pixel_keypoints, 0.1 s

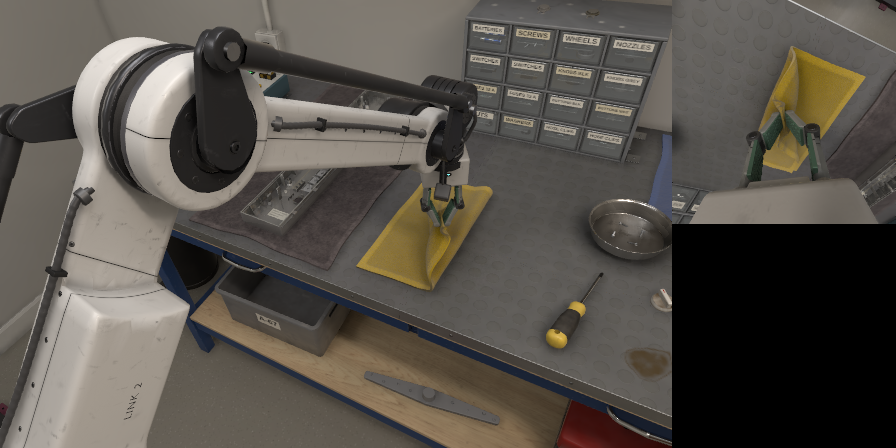R 199 -10 938, 12 71 69, -99 8 9, 4. Camera 1671, -11 -71 -69

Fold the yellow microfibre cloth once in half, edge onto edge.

R577424511581498509571497511
